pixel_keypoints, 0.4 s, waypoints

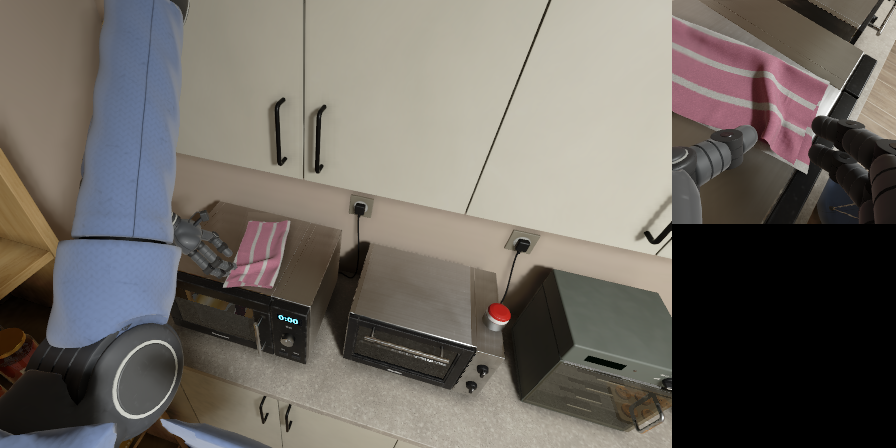R -318 104 1001, 59 55 59, 27 55 -79, 51, tips 0 -37 177, 15 36 178, -15 36 178. Camera 1968, 7 -76 -65

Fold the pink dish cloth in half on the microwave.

R369520562403543547400566538t500499500i500501500m500501500
